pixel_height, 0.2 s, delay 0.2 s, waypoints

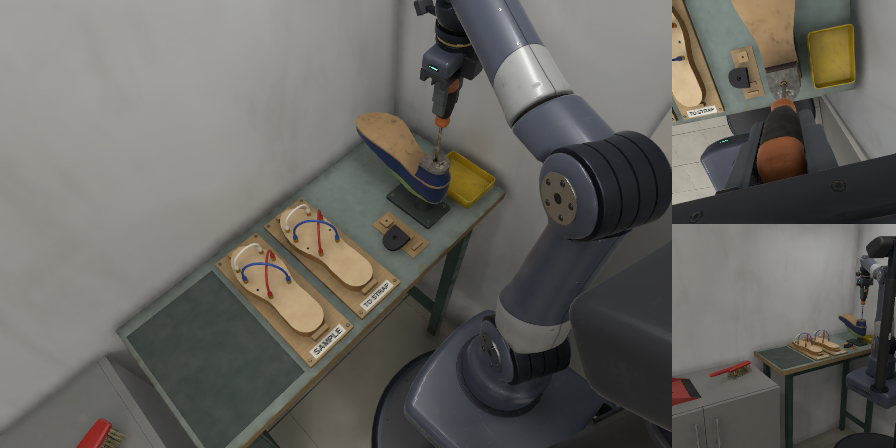R 152 558 616, -1 100 1, 67 0 75, 29. Base. Camera 884, -6 83 55, 100 7 0

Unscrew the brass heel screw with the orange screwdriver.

R445103322500450501471 B500500500
